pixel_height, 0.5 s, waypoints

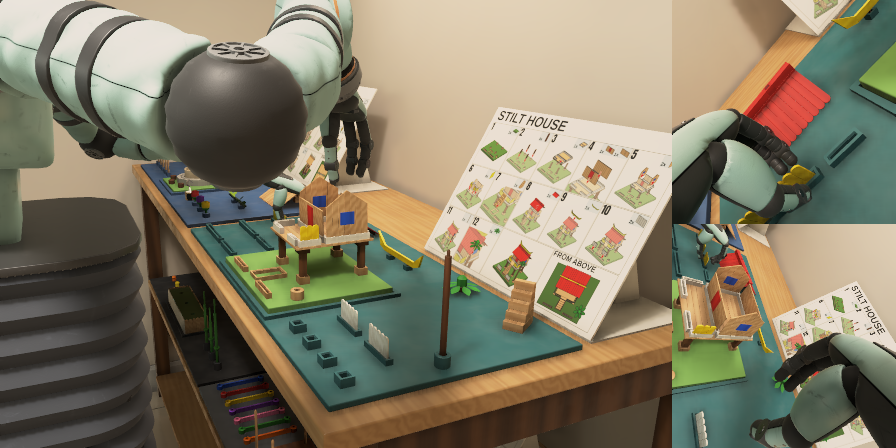R 11 160 785, 0 100 1, 48 -1 88, 40, tips 13 13 104, 18 66 105, 3 65 106. L -82 352 1202, 5 100 2, -91 5 -40, 20, tips 13 -23 104, 17 -55 105, 4 -56 105. Base. Camera 388, 0 28 96, 100 0 0

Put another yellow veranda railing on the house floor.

R343170228500500500499t500500500i500500500m500500500 L292223035500500500491t500493499i500504499m500503499 B500500500
